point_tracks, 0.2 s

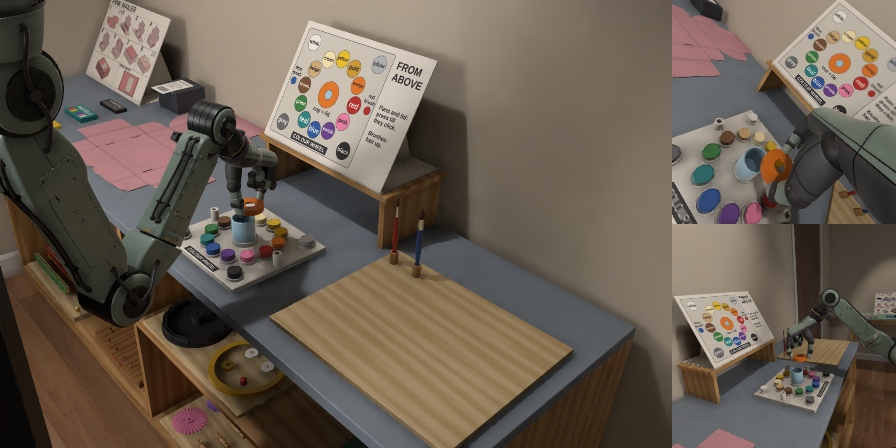R -181 -49 1441, 0 85 52, 48 -46 75, 34, tips 19 19 149, 20 89 150, 8 54 76, -13 52 67. Base. Camera 831, 2 -86 -51
0: (246.0, 148.6, 1.379)
1: (242.6, 205.4, 1.421)
2: (257.2, 194.5, 1.461)
3: (0.019, 0.019, 0.149)
4: (0.020, 0.089, 0.150)
5: (0.008, 0.054, 0.076)
6: (-0.013, 0.052, 0.067)
base: (0.000, 0.000, 0.000)

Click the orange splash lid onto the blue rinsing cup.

0: (239.3, 148.6, 1.402)
1: (238.4, 202.7, 1.452)
2: (248.5, 194.7, 1.481)
3: (0.021, 0.041, 0.145)
4: (0.023, 0.067, 0.145)
6: (-0.013, 0.052, 0.068)
